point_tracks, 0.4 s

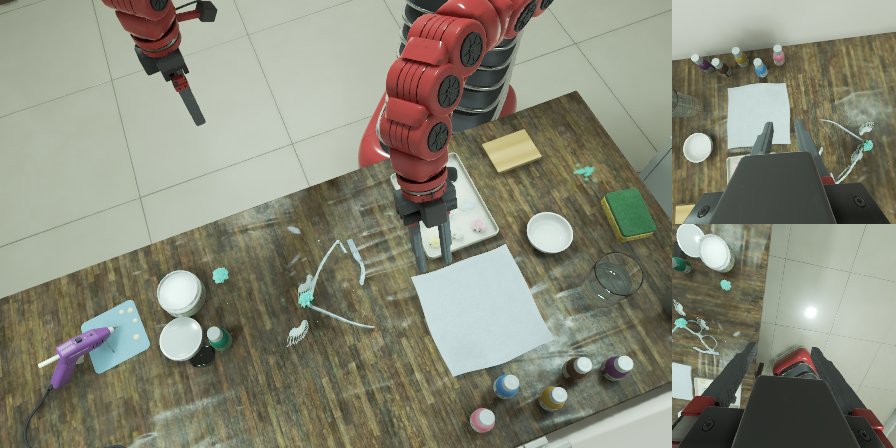R -251 -214 954, 8 43 90, -43 -80 42, 80. L 153 55 867, 21 76 61, -94 32 -8, 30. Camera 1021, -7 -43 -90
0: (164.2, 48.8, 0.846)
1: (198.5, 119.4, 0.933)
2: (180.0, 78.2, 0.975)
10: (424.0, 197.5, 0.794)
11: (417.6, 263.7, 0.865)
12: (447.7, 253.2, 0.869)

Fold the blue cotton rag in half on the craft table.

0: (168.9, 57.3, 0.863)
1: (202.2, 125.9, 0.951)
2: (183.9, 85.1, 0.992)
10: (422.8, 203.6, 0.812)
11: (416.6, 267.9, 0.883)
12: (446.1, 257.6, 0.887)
